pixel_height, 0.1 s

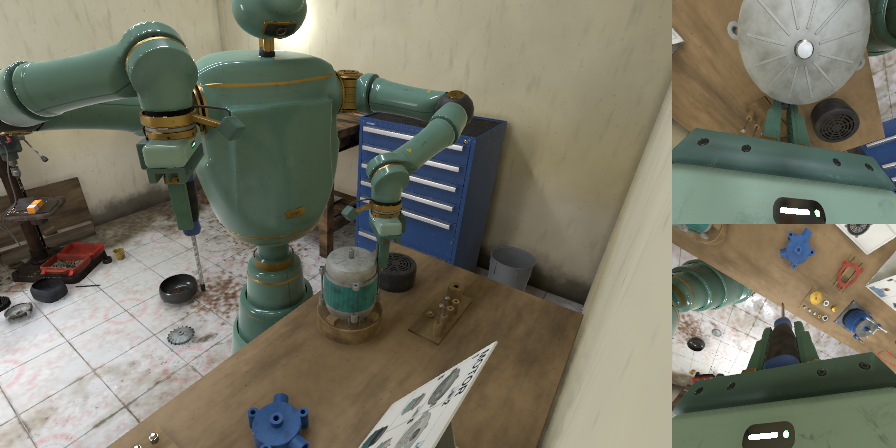R -215 263 518, 1 100 0, 10 0 -100, 29. L 112 499 763, 0 100 -4, -12 4 99, 10. Base. Camera 676, 1 47 88, 100 -1 0

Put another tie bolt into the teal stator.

R187214413500500500490 L381260176500500500514
